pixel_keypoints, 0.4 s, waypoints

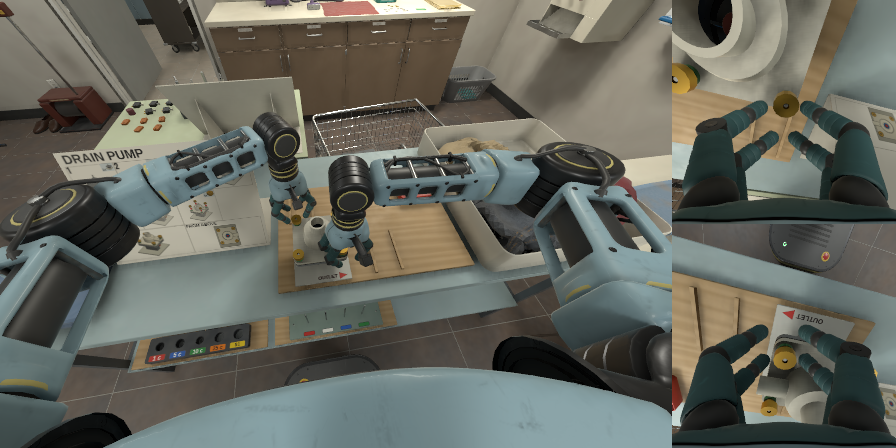R 22 68 523, 0 58 82, -92 32 -22, 30, tips 19 -24 131, 19 23 130, -19 25 131, -19 -25 131. L -110 -33 591, 0 58 82, -92 31 -23, 33, tips 19 24 131, 19 -25 131, -19 -14 128, -19 13 127. Base. Head -9 54. Camera 583, 0 -58 -82

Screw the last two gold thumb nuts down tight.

R516489518514519534512550494t500500500i500501500m500500500r500500500 L444438481450503464455475504t499501500i500499500m500490503r500511503 B500500500
